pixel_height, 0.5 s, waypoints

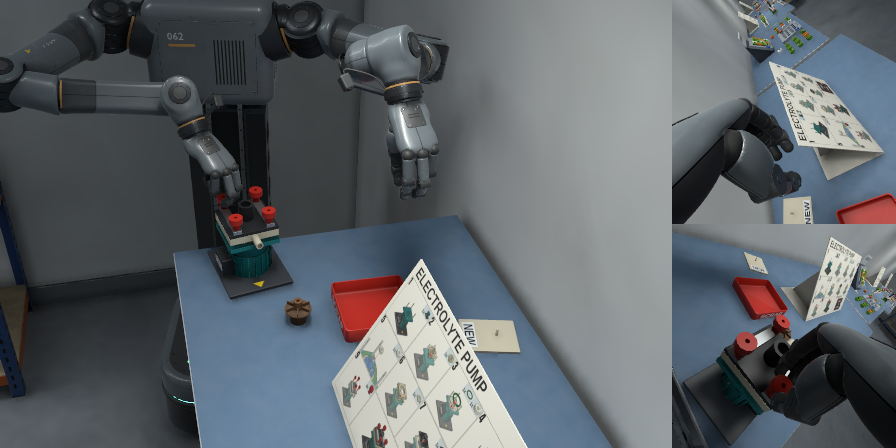R -216 890 1356, 0 100 1, 68 1 -73, 17, tips 14 31 123, 25 65 124, 6 65 124, -14 43 56. L 128 699 1106, 0 100 1, -34 -1 94, 24, tips 17 -26 124, 25 -67 124, 6 -67 124, -13 -41 66. Base. Camera 1066, 1 58 82, 100 -2 0

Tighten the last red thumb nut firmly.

R223195176499597502486t508525491i499490497m500489496r500499501 L404184367t500500500i500500500r500500499 B500500500
